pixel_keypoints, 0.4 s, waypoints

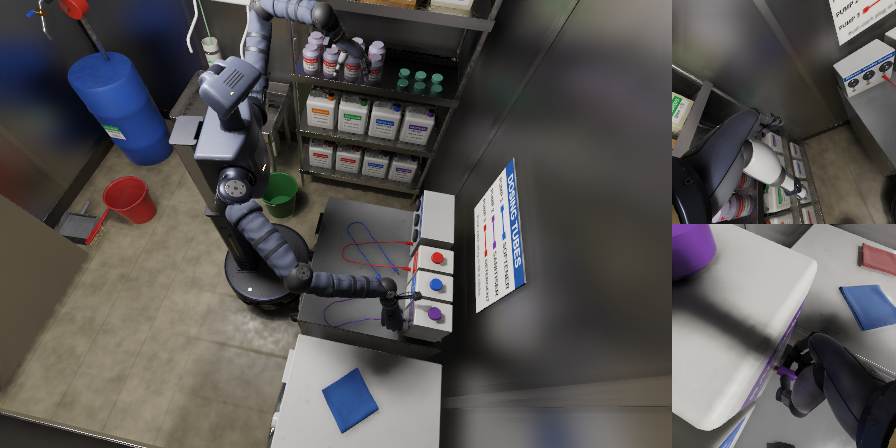R 250 368 1257, 38 26 89, -8 97 -24, 1, tips 15 35 105, 18 57 108, 7 45 62, -10 43 56, -22 42 51. L 57 -553 1211, -3 49 87, -100 -3 -2, 96, tips 15 12 123, 21 -106 124, 4 -106 125, -13 -107 122, -28 -104 102. Base. Camera 1303, 4 -49 -87

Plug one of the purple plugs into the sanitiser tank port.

R561643498567640497567645500t507521487i505478484m500501499r500500500l501499500 L517229500
